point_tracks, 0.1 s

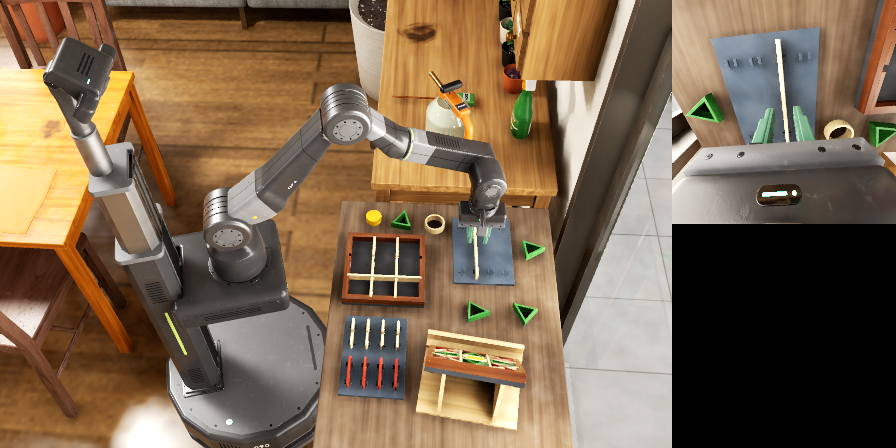R 357 34 1790, 5 60 80, -100 -3 9, 26. Base. Camera 2343, -6 -60 -79
0: (481.7, 207.3, 1.694)
1: (485.7, 237.0, 1.788)
2: (467.1, 236.4, 1.792)
base: (0.000, 0.000, 0.000)

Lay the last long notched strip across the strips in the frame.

0: (481.1, 209.1, 1.700)
1: (485.2, 238.6, 1.793)
2: (466.7, 238.0, 1.798)
